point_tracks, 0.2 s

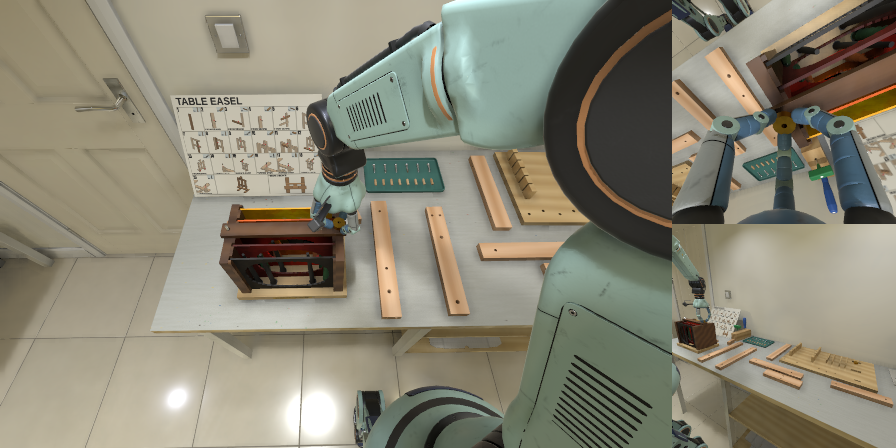R 7 -4 609, 0 54 84, -56 -70 45, 21, tips 0 -18 147, 17 9 146, -16 10 147. Base. Camera 742, 0 -55 -84
0: (338.7, 184.1, 0.508)
1: (343.7, 228.1, 0.600)
2: (332.7, 214.6, 0.618)
3: (0.000, -0.018, 0.147)
4: (0.017, 0.009, 0.146)
5: (-0.016, 0.010, 0.147)
base: (0.000, 0.000, 0.000)

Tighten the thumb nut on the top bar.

0: (338.5, 184.0, 0.508)
1: (339.7, 226.4, 0.602)
2: (336.6, 216.3, 0.616)
3: (0.000, -0.011, 0.143)
4: (0.008, 0.004, 0.142)
5: (-0.008, 0.004, 0.143)
